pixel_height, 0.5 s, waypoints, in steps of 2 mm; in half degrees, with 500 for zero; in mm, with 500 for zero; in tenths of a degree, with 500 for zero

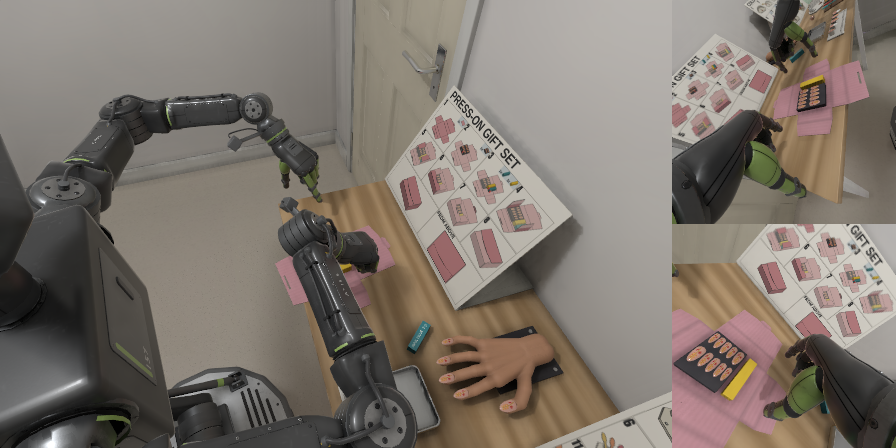R 27 680 439, 3 100 -4, 86 -1 52, 55, tips 15 -1 124, 14 95 125, 6 43 74, -10 40 66, -22 39 59. L -95 677 667, 8 100 -5, -82 10 57, 63, tips 15 6 125, 15 -100 126, 6 -44 74, -10 -40 66, -22 -39 59. Base. Camera 1548, -1 77 64, 100 2 0

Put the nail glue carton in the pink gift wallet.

R424322434483453486499t500500500m500500500r500500500l500500500 L301190436500500500499t500500500i500501500m500500500r500500499l501499500 B500500500
